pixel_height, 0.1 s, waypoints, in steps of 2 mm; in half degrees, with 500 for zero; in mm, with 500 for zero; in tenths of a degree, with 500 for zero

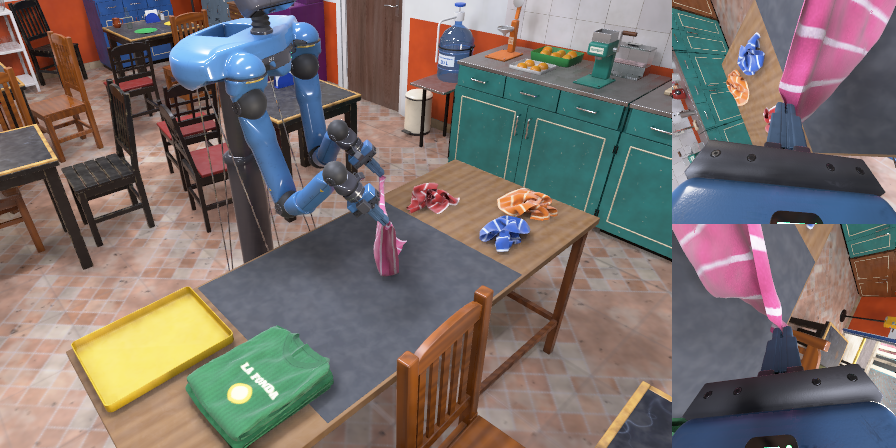R 120 884 1331, 67 75 -2, 75 -67 -2, 2. L 131 883 1645, 67 74 -3, -74 67 3, 2. Base. Camera 1981, -2 56 83, 100 3 0

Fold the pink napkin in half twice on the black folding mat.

R383210566499500501501 L379163566501500500498
